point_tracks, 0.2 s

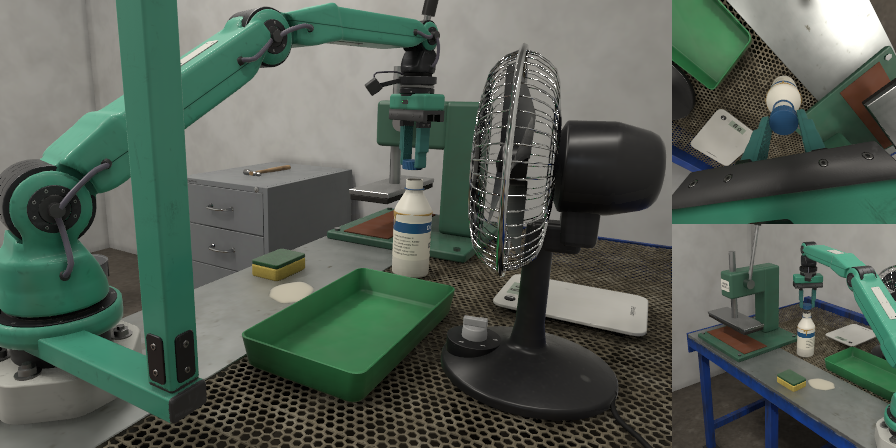R 145 -120 954, -2 97 24, -45 -22 87, 36. Camera 1035, 1 -97 -24
0: (415.6, 93.6, 0.926)
1: (420.9, 160.9, 0.930)
2: (403.7, 157.5, 0.979)

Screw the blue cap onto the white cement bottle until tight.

0: (417.9, 101.5, 0.928)
1: (417.6, 167.3, 0.948)
2: (411.3, 166.0, 0.966)
